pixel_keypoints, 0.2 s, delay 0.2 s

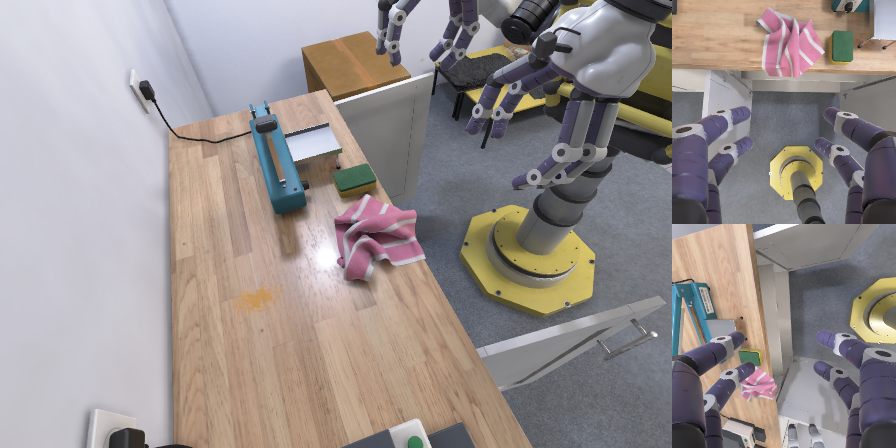R 190 -398 779, -18 69 70, 95 -7 31, 118, tips 29 -78 234, 29 66 234, -29 66 234, -29 -66 234. L 321 -132 610, -26 62 74, -31 -78 55, 122, tips 29 79 235, 29 -69 235, -29 -69 235, -29 69 235. Camera 1469, -8 -60 -79

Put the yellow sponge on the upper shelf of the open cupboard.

R591160529555247499580248530t500519500i500481500m500481500r500519500 L702309537636361510664423542t500482500i500513500m500513500r500487500
